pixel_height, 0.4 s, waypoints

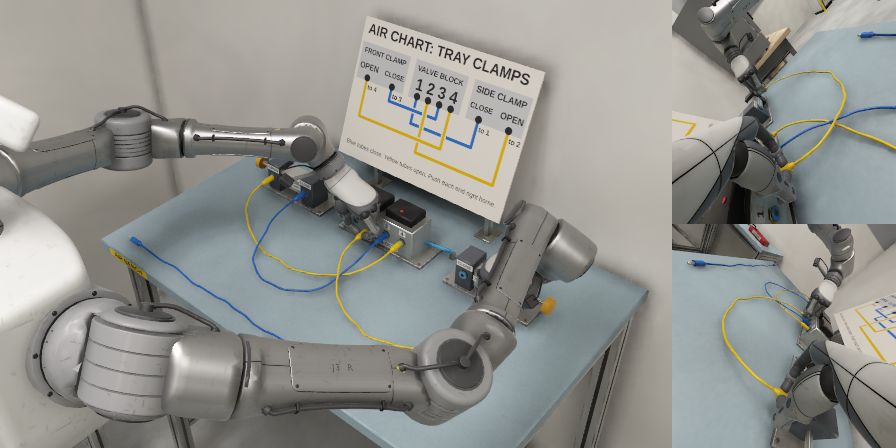R 263 979 1009, 10 99 12, -70 -1 71, 0, tips 18 41 122, 19 62 123, 7 49 67, -11 47 59. L 17 979 1234, 12 98 14, -78 1 62, 0, tips 18 -43 123, 19 -64 123, 7 -49 67, -11 -47 60. Base. Camera 1021, -2 61 79, 100 3 0

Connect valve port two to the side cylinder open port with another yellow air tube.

R501304045503500497500t501512495i502489494m500499501r500499501 L362231044509500493500t503480490i503518490m500500500r500500500 B500500500
